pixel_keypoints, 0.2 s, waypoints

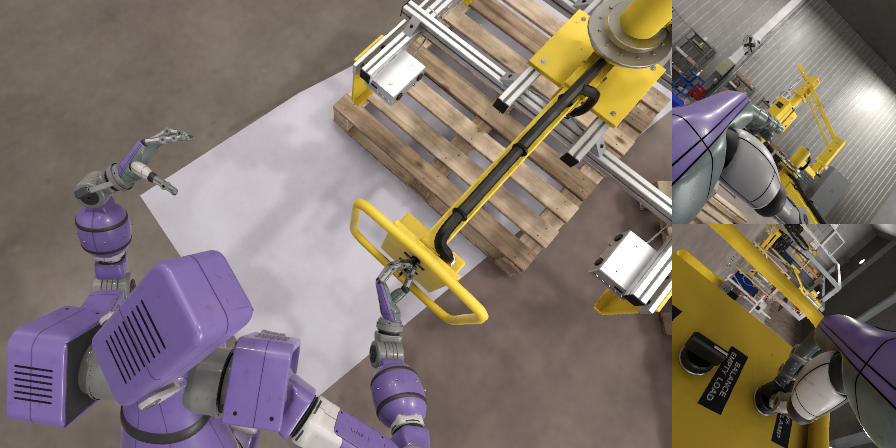R 185 110 1016, 69 -72 1, -72 -69 9, 3, tips 16 39 124, 21 58 125, 4 57 125, -13 51 121. L -345 -130 876, 96 25 -12, -23 96 13, 96, tips 15 12 123, 21 -106 124, 4 -106 125, -13 -107 122. Camera 1781, 0 -26 -97

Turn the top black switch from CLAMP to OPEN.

R539615500574567500570560501t500515494i500489496m500496498r500500500 L292391500337448500346370500
